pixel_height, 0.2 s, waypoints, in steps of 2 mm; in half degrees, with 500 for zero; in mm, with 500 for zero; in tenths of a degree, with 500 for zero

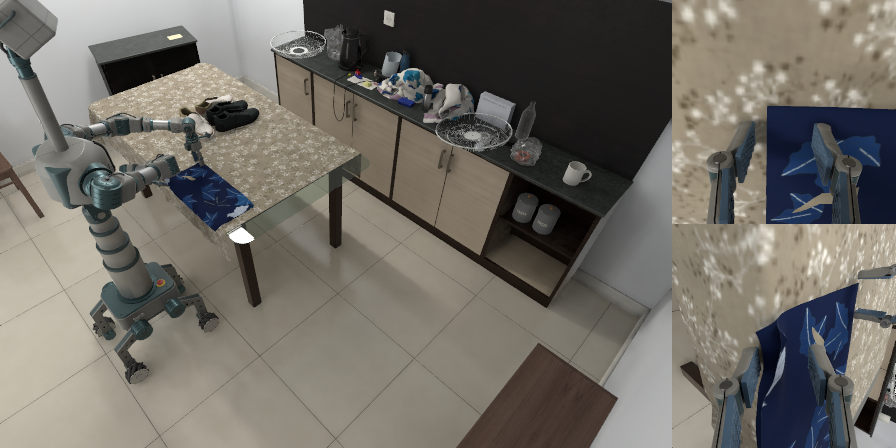R -876 1456 1758, 54 64 54, 46 -76 45, 42. L -744 1455 1915, 3 100 -3, 70 -4 -71, 50. Base. Camera 2235, 0 71 70, 100 0 0

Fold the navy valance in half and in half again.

R166176395500500500500 L198162385 B500500500
